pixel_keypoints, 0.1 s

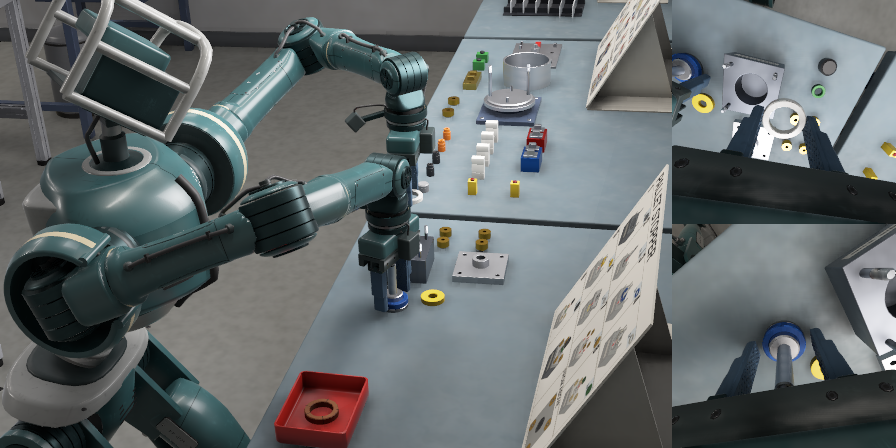R 90 110 1779, 7 88 46, 55 -42 72, 58. L 122 -54 1874, 7 89 46, 23 -46 86, 46. Base. Camera 943, -7 -89 -46

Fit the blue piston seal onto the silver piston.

R551489496 L569352500574440498568462502 B500500500
